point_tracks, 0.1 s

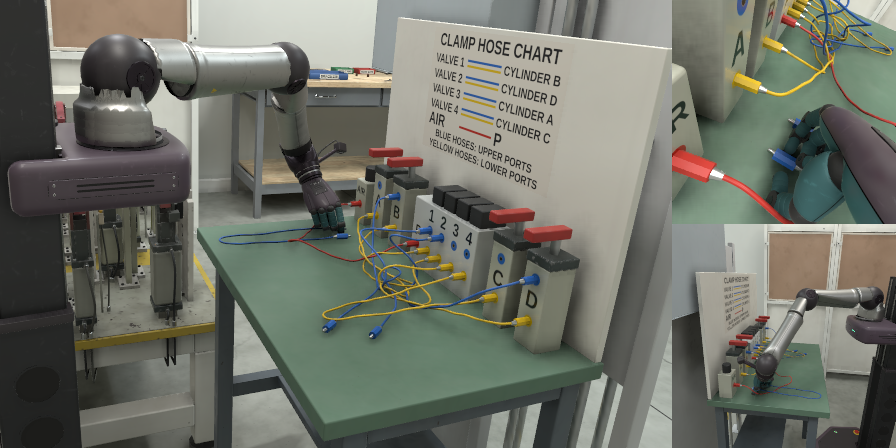R 2 18 1567, 23 88 43, 36 33 -87, 11, tips 18 28 106, 17 66 108, 6 43 74, -10 40 66, -21 39 59. Base. Camera 1393, 7 -94 -33
0: (324.3, 185.9, 1.515)
1: (333.5, 228.1, 1.580)
2: (338.1, 232.5, 1.553)
3: (0.018, 0.028, 0.106)
4: (0.017, 0.066, 0.108)
5: (0.006, 0.043, 0.074)
6: (-0.010, 0.040, 0.066)
7: (-0.021, 0.039, 0.059)
base: (0.000, 0.000, 0.000)

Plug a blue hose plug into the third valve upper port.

0: (324.2, 186.0, 1.515)
1: (333.5, 228.0, 1.580)
2: (338.1, 232.5, 1.553)
3: (0.017, 0.028, 0.106)
5: (0.006, 0.044, 0.074)
7: (-0.021, 0.039, 0.060)
